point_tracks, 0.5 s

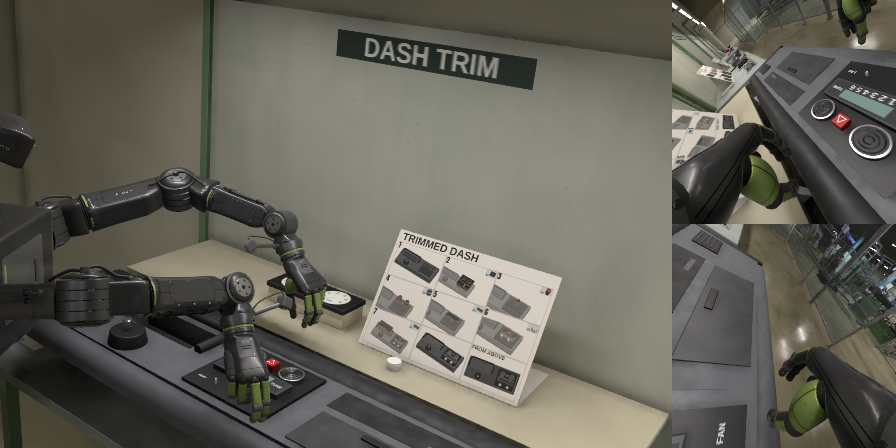R -159 347 1484, -8 94 33, 39 33 -86, 49, tips 15 16 124, 23 79 125, 6 80 125, -10 40 66, -22 39 59. L -82 216 1805, -7 94 33, -69 -29 67, 34, tips 15 -22 124, 24 -71 125, 6 -71 125, -10 -40 66, -21 -39 60. Base. Camera 887, 8 -94 -33
0: (254.1, 349.4, 1.445)
1: (246.3, 396.0, 1.514)
2: (257.0, 415.2, 1.454)
3: (0.015, 0.016, 0.124)
4: (0.023, 0.079, 0.125)
5: (0.006, 0.080, 0.125)
6: (-0.010, 0.040, 0.066)
7: (-0.022, 0.039, 0.059)
10: (302.5, 268.7, 1.764)
11: (292.1, 312.2, 1.822)
12: (307.3, 320.8, 1.787)
13: (0.015, -0.022, 0.124)
14: (0.024, -0.071, 0.125)
15: (0.006, -0.071, 0.125)
16: (-0.010, -0.040, 0.066)
17: (-0.021, -0.039, 0.060)
base: (0.000, 0.000, 0.000)

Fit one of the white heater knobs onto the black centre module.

0: (254.3, 349.3, 1.445)
1: (246.2, 395.4, 1.515)
2: (257.4, 415.5, 1.453)
3: (0.015, 0.013, 0.124)
4: (0.023, 0.080, 0.125)
5: (0.006, 0.081, 0.125)
7: (-0.021, 0.039, 0.059)
10: (314.0, 262.4, 1.807)
11: (298.6, 305.6, 1.861)
12: (323.4, 312.5, 1.836)
13: (0.015, -0.016, 0.124)
14: (0.024, -0.077, 0.125)
15: (0.006, -0.077, 0.125)
